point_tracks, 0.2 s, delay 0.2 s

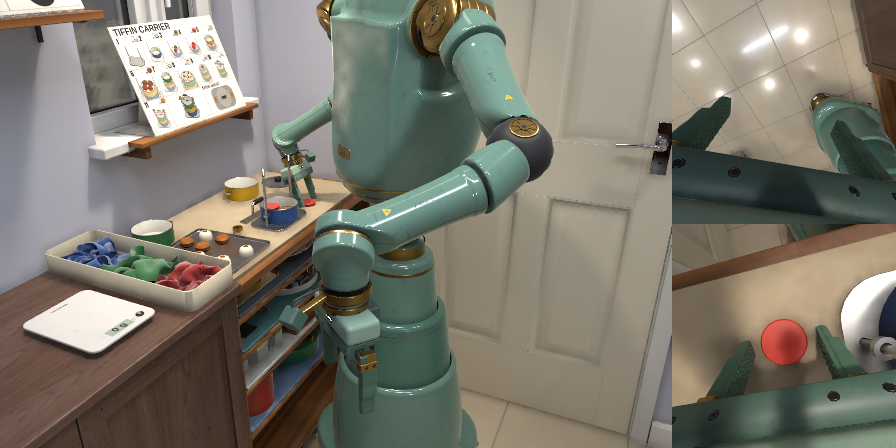R -93 -78 1903, 33 92 23, -46 37 -81, 68. L 16 217 832, 3 92 40, -41 -35 84, 110. Base. Camera 1489, -3 -92 -40
0: (293.3, 163.7, 1.876)
1: (312.9, 194.2, 1.938)
2: (299.2, 203.3, 1.867)
10: (344.7, 303.4, 0.784)
11: (328.2, 352.1, 0.887)
12: (367.4, 405.2, 0.777)
base: (0.000, 0.000, 0.000)

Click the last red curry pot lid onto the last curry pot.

0: (293.2, 163.5, 1.875)
1: (310.4, 195.6, 1.925)
2: (301.6, 201.5, 1.880)
10: (344.8, 303.5, 0.784)
11: (328.2, 352.2, 0.887)
12: (367.5, 405.2, 0.777)
